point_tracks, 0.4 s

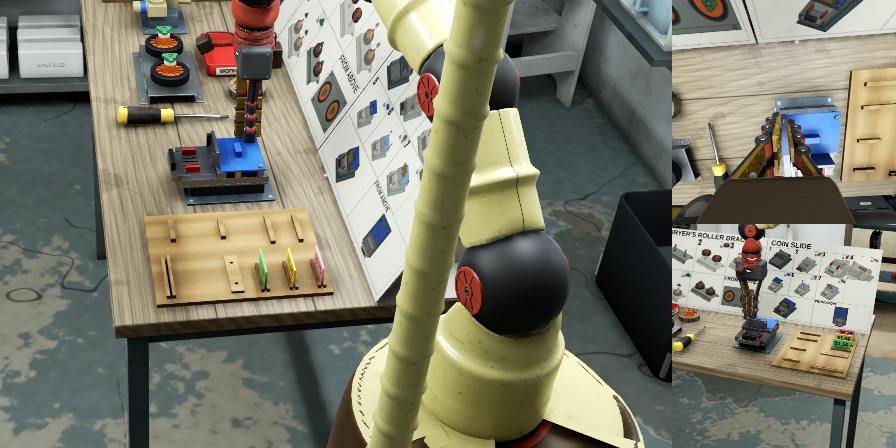R -150 -162 1927, -9 80 60, 20 60 -77, 8. Base. Camera 1113, 10 -80 -60
0: (251.1, 67.6, 1.855)
1: (246.6, 124.6, 1.938)
2: (248.8, 133.3, 1.916)
base: (0.000, 0.000, 0.000)

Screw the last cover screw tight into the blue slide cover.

0: (251.0, 67.1, 1.857)
1: (248.8, 124.5, 1.939)
2: (246.0, 132.4, 1.918)
